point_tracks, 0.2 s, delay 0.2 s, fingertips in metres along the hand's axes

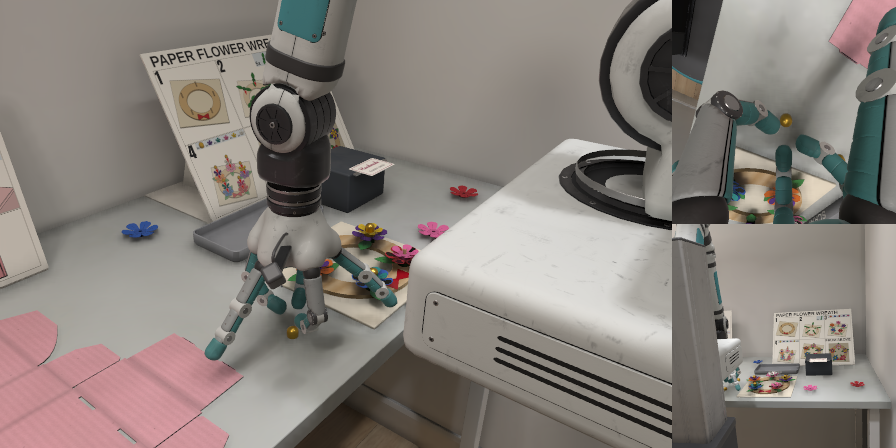R -50 113 697, -3 89 45, -46 -41 79, 25, tips 0 -20 132, 111 -36 131, 12 17 133, -12 16 133, -113 -36 129. Base. Camera 442, 3 -89 -45
0: (293.2, 228.1, 0.643)
1: (301.4, 325.7, 0.680)
2: (286.5, 306.0, 0.715)
3 thumb: (0.000, -0.020, 0.132)
4 index: (0.111, -0.036, 0.131)
5 middle: (0.012, 0.017, 0.133)
6 ring: (-0.012, 0.016, 0.133)
7 little: (-0.113, -0.036, 0.129)
base: (0.000, 0.000, 0.000)

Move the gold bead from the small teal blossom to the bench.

0: (339.1, 174.4, 0.666)
1: (342.9, 271.9, 0.701)
2: (329.7, 254.6, 0.738)
3 thumb: (0.000, -0.019, 0.132)
4 index: (0.114, -0.036, 0.128)
5 middle: (0.012, 0.016, 0.133)
